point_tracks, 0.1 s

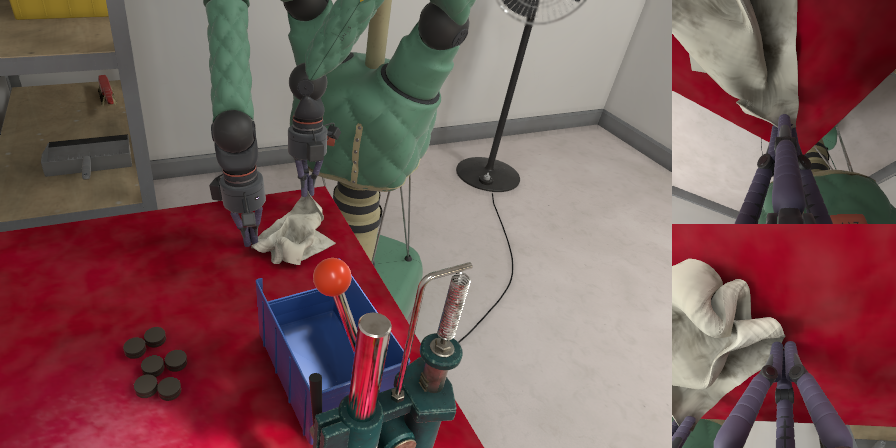R -176 31 1119, 3 81 58, -69 44 -57, 4. L -65 -75 1213, -4 86 51, -99 -12 13, 4. Camera 1442, 7 -80 -60
0: (241.9, 188.8, 1.050)
1: (254.1, 235.6, 1.126)
2: (245.0, 240.9, 1.112)
10: (306.6, 139.1, 1.151)
11: (300.8, 188.8, 1.215)
12: (311.4, 190.0, 1.212)

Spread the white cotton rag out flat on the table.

0: (242.4, 187.3, 1.048)
1: (254.3, 234.5, 1.124)
2: (246.1, 239.2, 1.112)
10: (307.3, 138.0, 1.148)
11: (301.0, 187.8, 1.211)
12: (312.5, 189.2, 1.208)
